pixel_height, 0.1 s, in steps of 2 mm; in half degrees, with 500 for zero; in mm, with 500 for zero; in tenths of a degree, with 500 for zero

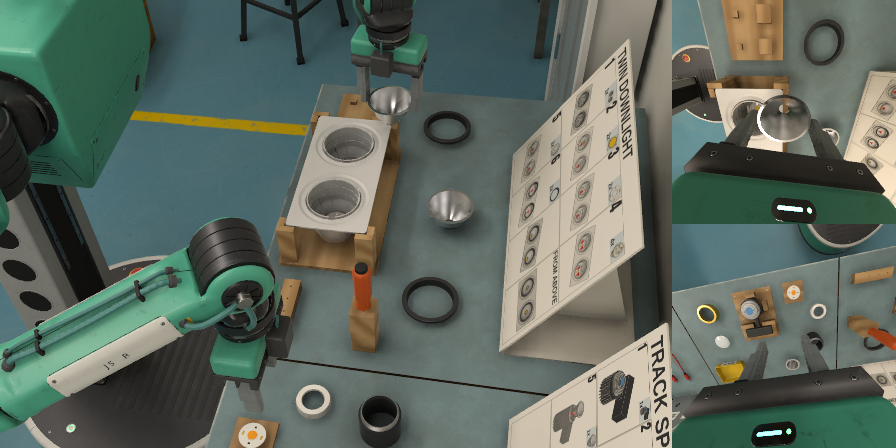R -139 836 521, 0 100 0, 19 -1 98, 50. L 32 906 1094, 0 100 0, 93 0 -36, 75. Base. Camera 1868, -5 74 67, 100 6 0

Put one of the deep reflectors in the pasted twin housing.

R260379516500500500500 L371102480500500501497 B500500500
